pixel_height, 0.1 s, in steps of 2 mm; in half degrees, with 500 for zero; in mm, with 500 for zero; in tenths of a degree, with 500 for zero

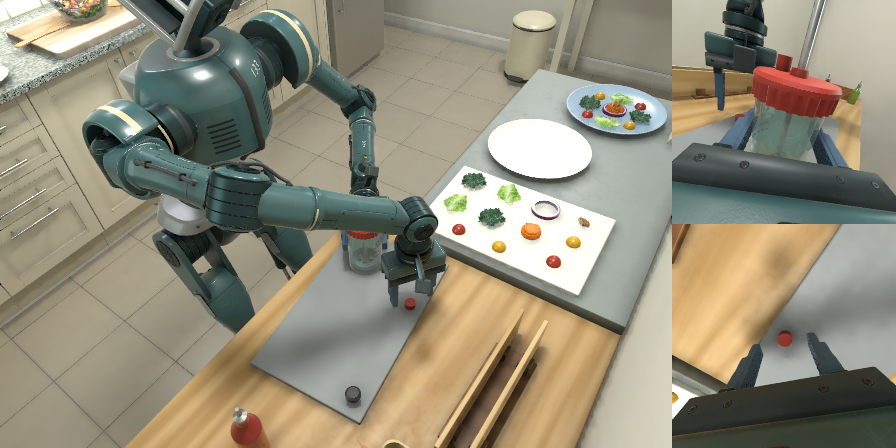R 92 803 594, 1 100 0, -95 0 -30, 63. L 5 768 705, -3 0 -100, -100 0 3, 71. Base. Camera 1715, -5 71 70, 100 7 0

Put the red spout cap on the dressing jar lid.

R410293456500500500497 L364242474500500500484
